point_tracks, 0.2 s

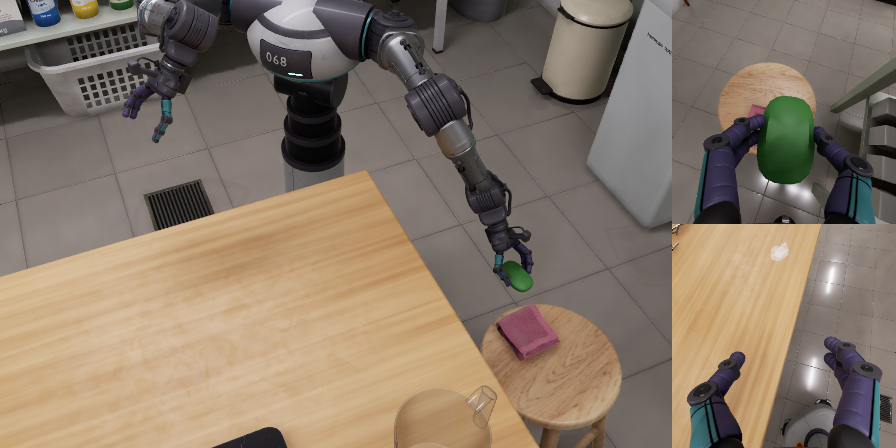R -303 -157 1142, -50 82 27, -66 -56 49, 65, tips 0 -38 96, 8 38 97, -8 38 97. L 349 96 1392, 41 88 23, -79 47 -39, 38, tips 0 28 96, 8 -20 97, -8 -22 97. Camera 1784, 0 -66 -75
0: (175.9, 55.8, 1.109)
1: (157.2, 136.9, 1.121)
2: (128.5, 110.3, 1.163)
3: (0.000, -0.038, 0.096)
4: (0.008, 0.038, 0.097)
5: (-0.008, 0.038, 0.097)
10: (494.4, 217.7, 1.364)
11: (506.2, 280.4, 1.381)
12: (527.0, 265.5, 1.404)
13: (0.000, 0.028, 0.096)
14: (0.008, -0.020, 0.097)
15: (-0.008, -0.022, 0.097)

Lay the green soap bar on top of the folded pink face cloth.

0: (175.9, 55.8, 1.109)
1: (157.2, 136.9, 1.121)
2: (128.4, 110.1, 1.163)
10: (501.2, 234.2, 1.402)
11: (517.0, 292.7, 1.421)
12: (531.3, 281.3, 1.439)
13: (0.000, 0.006, 0.090)
14: (0.008, -0.005, 0.092)
15: (-0.008, -0.004, 0.092)
